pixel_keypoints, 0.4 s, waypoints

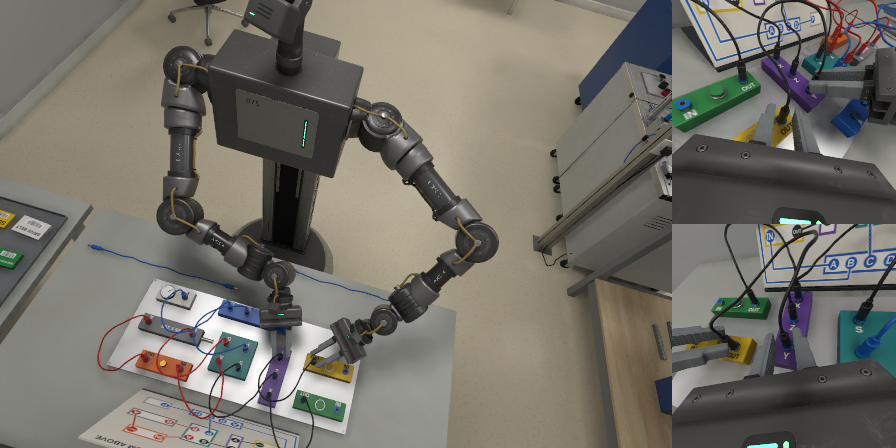R -147 345 1077, 2 100 -3, -98 2 -18, 25. L -49 361 1084, -84 52 11, -44 -79 42, 25. Base. Camera 1986, 16 -54 -83

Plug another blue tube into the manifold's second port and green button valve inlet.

R444607508455672509435675507 L528657502485676505495706499 B500500500
